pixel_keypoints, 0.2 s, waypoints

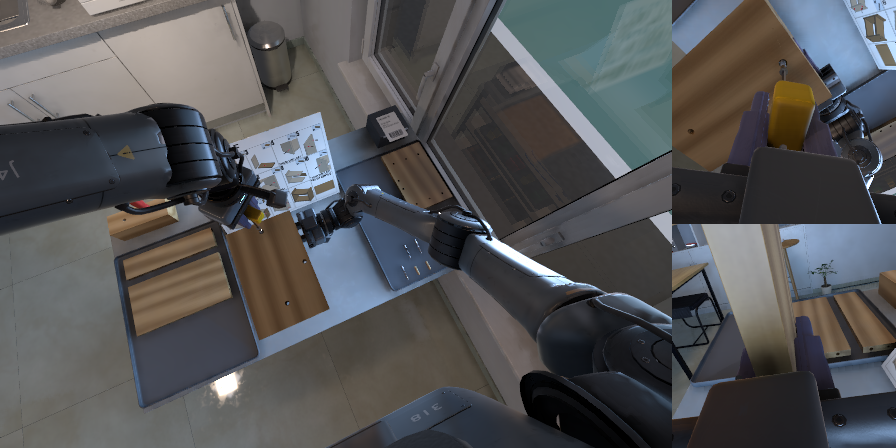R -158 47 783, -92 37 -15, -40 -86 31, 20. L -174 -18 568, -1 30 95, 41 -87 28, 26. Base. Camera 963, 0 -33 -94

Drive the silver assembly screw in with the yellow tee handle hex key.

R482500499443529504440520496 L392453519416483508410496521 B500500500
